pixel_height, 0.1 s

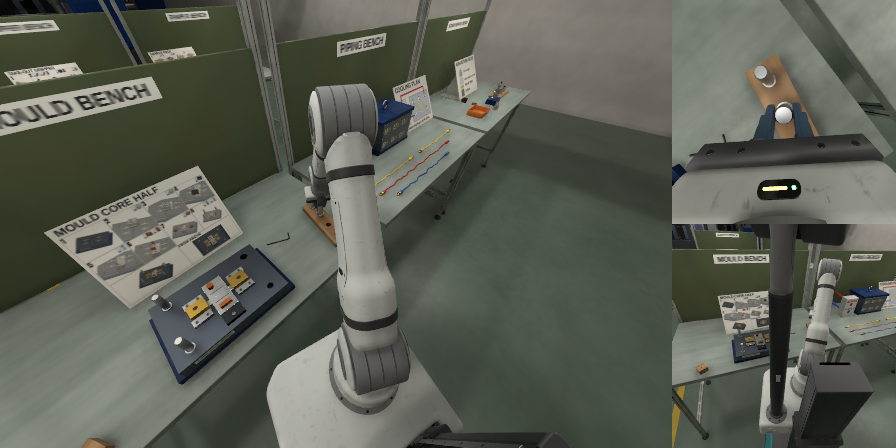R -67 622 691, -8 92 38, 98 1 20, 24. Base. Head -29 47. Camera 714, 0 73 68, 100 0 0

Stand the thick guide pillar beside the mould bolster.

R316200120500498500477 B500500500 E500501
